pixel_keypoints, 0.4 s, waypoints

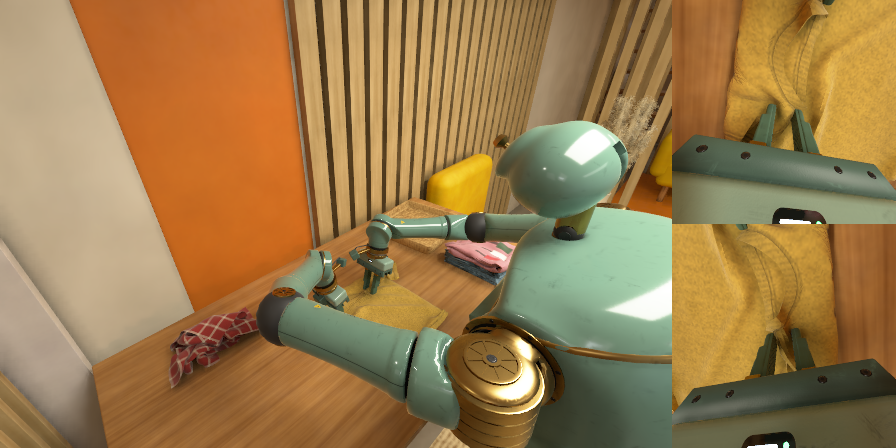R 111 209 1017, -12 93 34, -66 -33 67, 23. L 4 263 939, 25 75 62, 66 33 -67, 24. Base. Camera 1477, -6 -87 -50

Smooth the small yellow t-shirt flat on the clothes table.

R538544503535595508528589498 L489590504502630509496623499 B500500500
